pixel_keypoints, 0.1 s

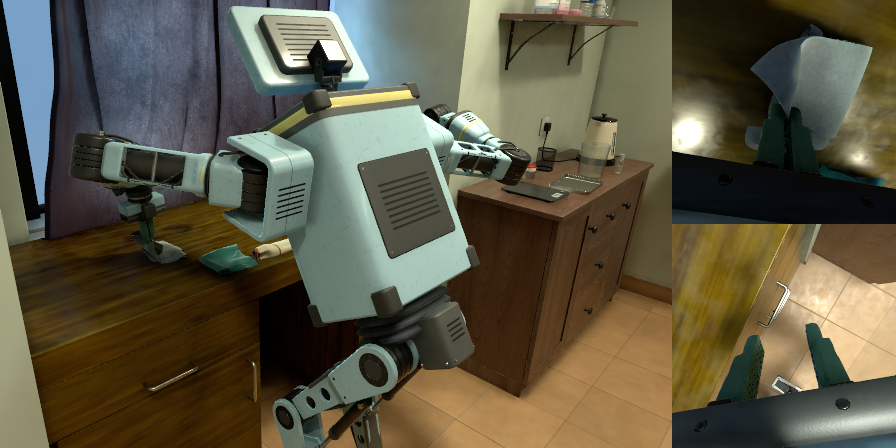R 324 -181 1818, -2 81 59, 100 5 -4, 40. L -521 42 1461, 4 90 43, 68 -34 65, 3. Base. Camera 1399, 4 -93 -36

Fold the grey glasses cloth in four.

R596375500583421500600422500 L309456504323511507314517504
